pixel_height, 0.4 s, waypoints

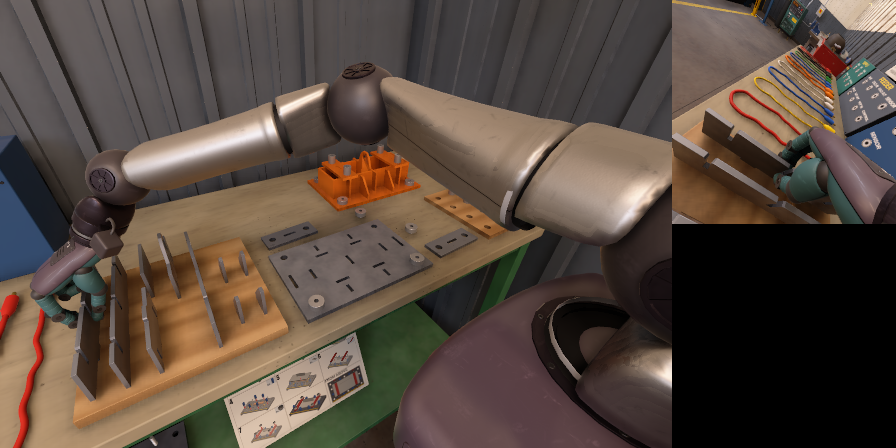R -387 398 320, 1 100 0, -86 1 -50, 1, tips 15 38 124, 23 54 125, 7 54 125, -10 40 60, -21 40 55. Base. Camera 434, 0 56 83, 100 -1 0

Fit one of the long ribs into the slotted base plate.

R073277115500500500499t502519493i498492497m499493496r500500497l500500498 B500500500
